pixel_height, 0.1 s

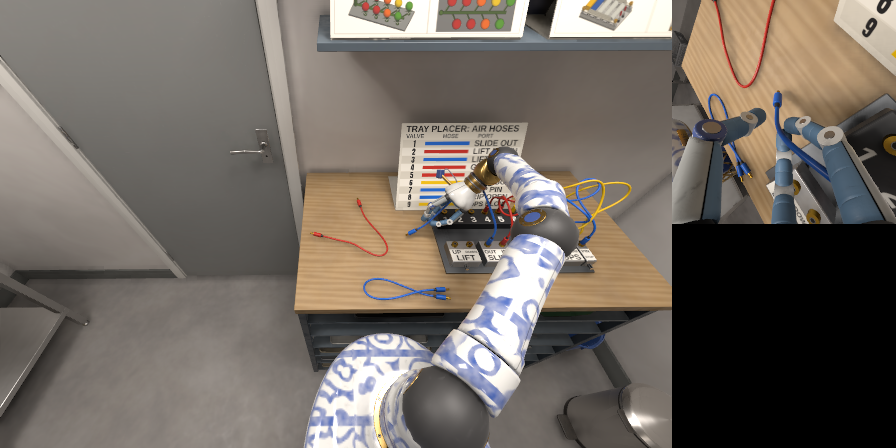R 305 652 564, -57 81 -14, 79 59 19, 16, tips 0 -31 148, 8 4 147, -7 4 147. Base. Head 0 50. Camera 736, 0 77 64, 100 0 0

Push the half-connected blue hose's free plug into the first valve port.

R431219085500500500494t500509499i499500500m501500500
